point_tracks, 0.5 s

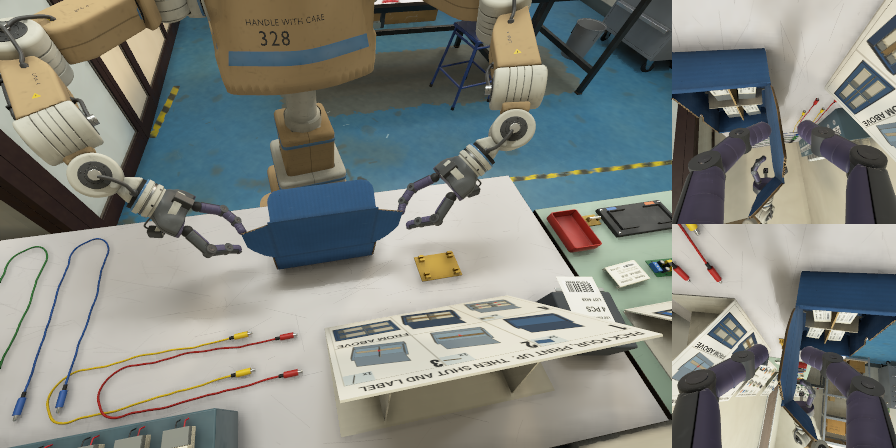R -193 29 585, 73 43 52, -3 -75 66, 29, tips 0 -22 146, 0 23 146. L 148 -17 620, -68 63 38, 30 71 -63, 23, tips 0 20 146, 0 -19 147. Base. Camera 659, 1 -55 -83
0: (173.1, 209.5, 0.522)
1: (233.3, 247.7, 0.569)
2: (238.0, 228.2, 0.601)
3: (0.000, -0.022, 0.146)
4: (0.000, 0.023, 0.146)
10: (455.2, 175.0, 0.575)
11: (411.6, 222.4, 0.607)
12: (402.1, 207.8, 0.634)
13: (0.000, 0.020, 0.146)
14: (0.000, -0.019, 0.147)
base: (0.000, 0.000, 0.000)

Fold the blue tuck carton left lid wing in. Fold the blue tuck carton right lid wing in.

0: (193.7, 216.9, 0.542)
1: (250.9, 249.9, 0.594)
2: (253.3, 236.7, 0.616)
3: (0.000, -0.014, 0.144)
4: (0.000, 0.012, 0.144)
10: (438.2, 184.6, 0.592)
11: (396.8, 230.1, 0.624)
12: (388.3, 216.1, 0.650)
13: (0.000, 0.019, 0.146)
14: (0.000, -0.018, 0.147)
